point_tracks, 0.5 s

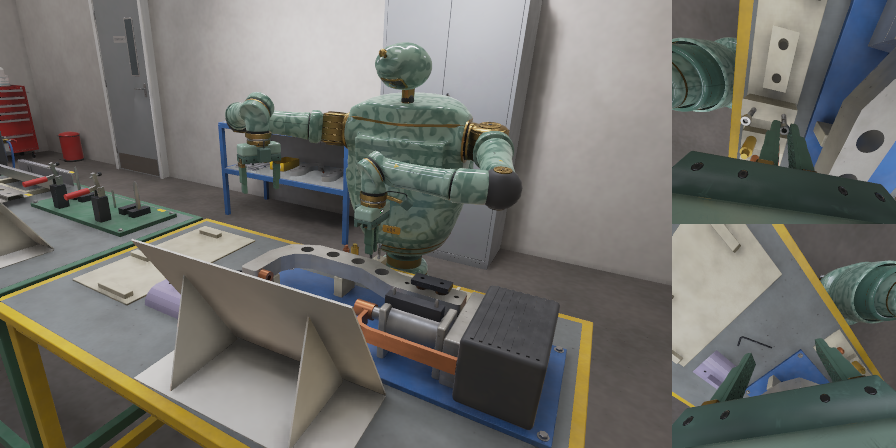R -211 -105 1207, -2 93 36, 84 -18 51, 84. L 91 63 1124, -2 93 36, -51 30 -80, 12. Base. Camera 545, 2 -93 -36
0: (257.7, 142.8, 1.164)
1: (242.1, 188.1, 1.181)
2: (276.6, 183.1, 1.233)
10: (372.1, 203.5, 1.081)
11: (367.1, 249.2, 1.111)
12: (372.7, 245.0, 1.137)
base: (0.000, 0.000, 0.000)

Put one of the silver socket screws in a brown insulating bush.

0: (257.7, 142.7, 1.164)
1: (242.1, 188.0, 1.181)
2: (276.6, 183.1, 1.233)
10: (376.8, 169.7, 1.036)
11: (372.5, 217.6, 1.071)
12: (376.0, 215.3, 1.087)
